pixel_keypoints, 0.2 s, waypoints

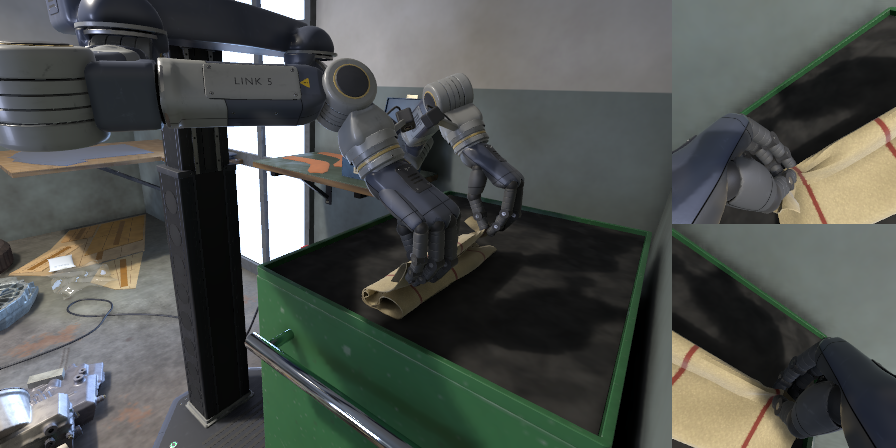R 112 57 470, 4 92 40, 75 24 -62, 0, tips 16 45 121, 21 57 125, 4 54 124, -12 51 121, -28 53 109. L 255 4 624, -8 96 28, -75 -24 62, 0, tips 17 -46 121, 21 -58 125, 5 -54 124, -12 -52 121, -27 -54 109. Base. Camera 1233, 3 -94 -34

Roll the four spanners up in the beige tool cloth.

R596454504583583503597591503t501512495i499490496m500498499r500500500l500500500 L665414502646517501658521501t500488495i499512496m500503499r500500500l500500500 B500500500
